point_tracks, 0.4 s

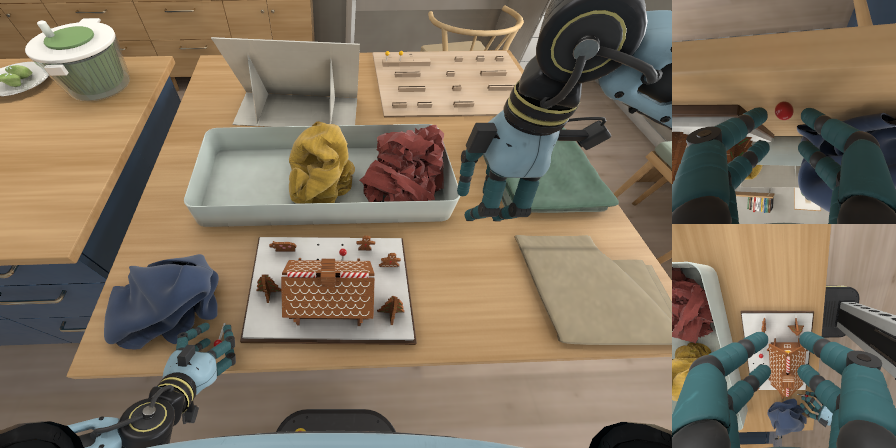R 202 -33 433, -1 57 82, 0 82 -57, 28, tips 19 -22 131, 19 22 131, -19 22 131, -19 -22 131. L -246 231 638, 6 -25 96, -100 -6 5, 30, tips 18 23 131, 19 -23 131, -19 -23 131, -19 23 131. Base. Head 0 55. Camera 687, 0 -57 -82
0: (524.1, 127.7, 0.334)
1: (475.9, 186.0, 0.446)
2: (485.3, 213.0, 0.419)
3: (0.019, -0.022, 0.131)
4: (0.019, 0.022, 0.131)
5: (-0.019, 0.022, 0.131)
6: (-0.019, -0.022, 0.131)
10: (183.4, 379.6, 0.522)
11: (202.7, 335.2, 0.639)
12: (226.7, 337.2, 0.637)
13: (0.018, 0.023, 0.131)
14: (0.019, -0.023, 0.131)
15: (-0.019, -0.023, 0.131)
16: (-0.019, 0.023, 0.131)
base: (0.000, 0.000, 0.000)
head: (0.001, 0.961)

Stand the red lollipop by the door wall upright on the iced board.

0: (524.1, 127.7, 0.335)
1: (475.9, 185.9, 0.447)
2: (485.3, 212.8, 0.419)
3: (0.019, -0.023, 0.131)
4: (0.019, 0.023, 0.131)
5: (-0.019, 0.021, 0.130)
10: (183.4, 384.1, 0.525)
11: (202.1, 335.5, 0.639)
12: (226.2, 337.5, 0.637)
14: (0.019, -0.022, 0.131)
